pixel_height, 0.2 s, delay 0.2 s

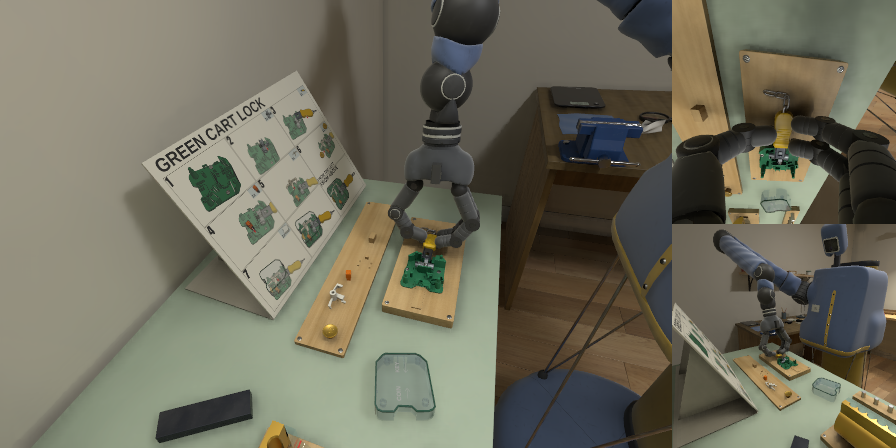R 138 440 495, -6 96 -26, 95 -3 -31, 15, tips 0 -20 159, 15 17 160, -15 16 160. Camera 475, -5 62 79, 100 8 0

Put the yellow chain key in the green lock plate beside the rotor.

R430242029500500500485t500507496i500493497m500497499
